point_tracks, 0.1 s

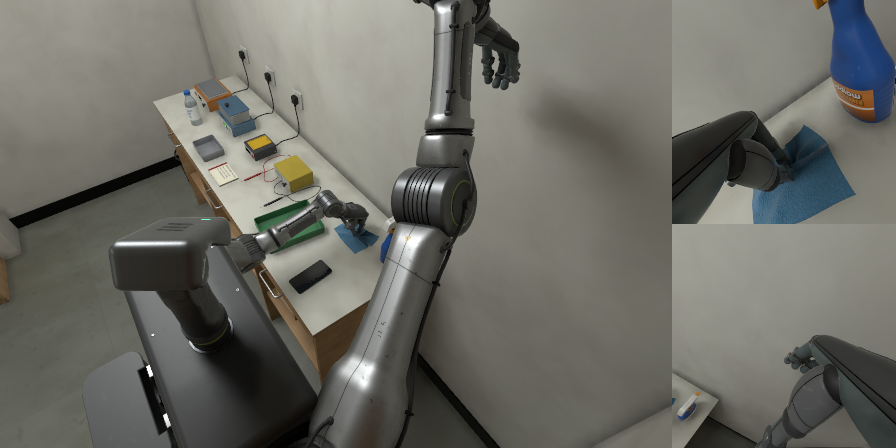R 271 -276 788, 3 67 74, 83 -43 36, 114, tips 18 -13 147, 25 124 148, 5 125 149, -15 125 145, -33 123 122. L 83 32 1535, 3 66 75, -80 46 -37, 0, tips 18 -47 149, 19 -63 150, 8 -52 76, -12 -50 67, -26 -48 61. Camera 2038, -3 -67 -74
0: (483.1, 25.7, 0.699)
1: (444.1, 98.0, 0.764)
2: (490.7, 77.6, 0.812)
3: (0.018, -0.013, 0.147)
4: (0.025, 0.124, 0.148)
5: (0.005, 0.125, 0.149)
6: (-0.015, 0.125, 0.145)
7: (-0.033, 0.123, 0.122)
10: (356.3, 210.3, 1.446)
11: (354.1, 232.4, 1.531)
12: (358.0, 230.0, 1.539)
13: (0.018, -0.047, 0.149)
14: (0.019, -0.063, 0.150)
15: (0.008, -0.052, 0.076)
16: (-0.012, -0.050, 0.067)
17: (-0.026, -0.048, 0.061)

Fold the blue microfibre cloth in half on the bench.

0: (483.1, 25.6, 0.699)
1: (444.1, 97.8, 0.764)
2: (490.7, 77.6, 0.812)
10: (356.3, 205.9, 1.428)
11: (354.1, 228.5, 1.514)
12: (358.2, 226.1, 1.522)
13: (0.023, -0.087, 0.130)
14: (0.027, -0.025, 0.130)
15: (0.008, -0.053, 0.075)
16: (-0.012, -0.051, 0.067)
17: (-0.026, -0.049, 0.061)
